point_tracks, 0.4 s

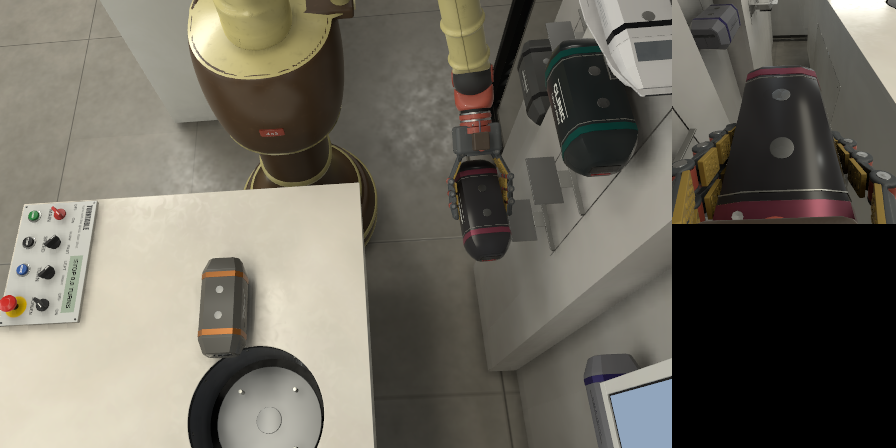R 307 -30 1144, 10 98 16, -99 10 4, 92. Camera 1186, -8 -40 -91
0: (476.3, 152.2, 1.125)
1: (506.4, 206.3, 1.142)
2: (453.4, 211.5, 1.146)

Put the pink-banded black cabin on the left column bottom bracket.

0: (483.0, 151.7, 1.124)
1: (511.2, 206.0, 1.141)
2: (462.4, 211.1, 1.145)
